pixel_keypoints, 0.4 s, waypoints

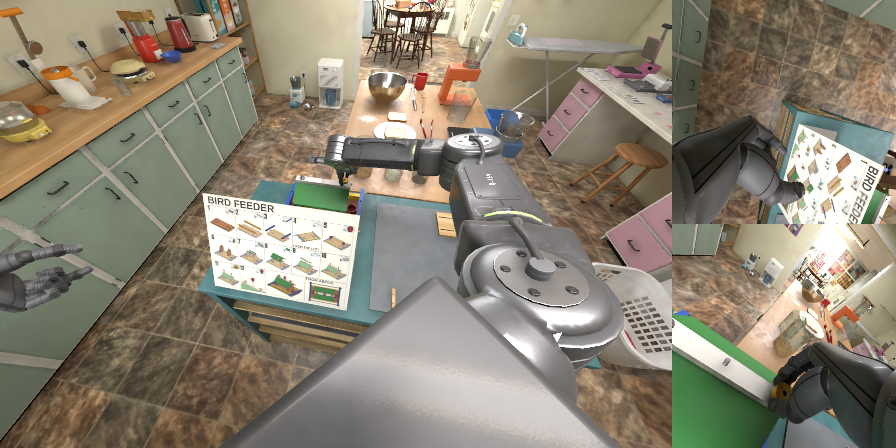R 25 -152 771, -1 61 79, 31 -75 58, 17, tips 12 22 104, 19 50 105, 6 54 106, -8 35 47, -18 35 43. L -424 61 368, 60 -30 74, 32 -76 -57, 25, tips 13 -13 105, 13 -66 106, 6 -37 62, -8 -34 56, -18 -33 50. Base. Head -35 52. Camera 684, 0 -61 -79

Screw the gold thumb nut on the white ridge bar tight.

R507387501505436506508430494t503515496i499494498m500491497r499501500l501499501 L122617501237538496248568504t500500500i500500500m500500500r500500499l500500500 B500500500 E501500
